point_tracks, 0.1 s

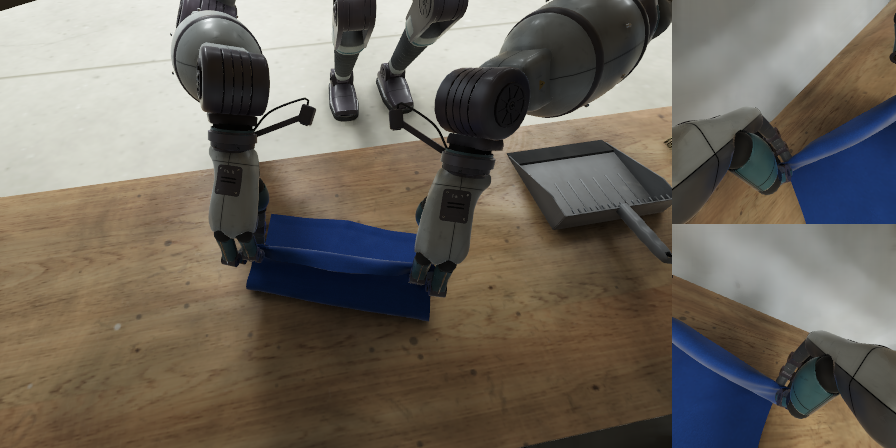R -133 35 590, 1 56 83, -18 82 -55, 2, tips 22 47 152, 30 70 154, 6 68 153. L 136 67 559, 1 56 83, 18 -82 55, 3, tips 22 -48 151, 30 -71 154, 6 -70 153. Camera 607, -1 -55 -83
0: (236.8, 199.5, 0.490)
1: (256.1, 238.6, 0.596)
2: (252.1, 250.0, 0.584)
3: (0.022, 0.047, 0.152)
4: (0.030, 0.070, 0.154)
5: (0.006, 0.068, 0.153)
10: (440.2, 223.3, 0.459)
11: (422.2, 259.7, 0.565)
12: (421.6, 272.6, 0.552)
13: (0.022, -0.048, 0.151)
14: (0.030, -0.071, 0.154)
15: (0.006, -0.070, 0.153)

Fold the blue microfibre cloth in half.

0: (248.8, 190.7, 0.529)
1: (264.7, 229.1, 0.635)
2: (261.5, 238.6, 0.624)
3: (0.022, 0.053, 0.150)
4: (0.029, 0.063, 0.152)
5: (0.006, 0.066, 0.153)
10: (435.5, 210.6, 0.502)
11: (419.5, 247.0, 0.607)
12: (418.9, 257.2, 0.597)
13: (0.022, -0.051, 0.150)
14: (0.030, -0.066, 0.152)
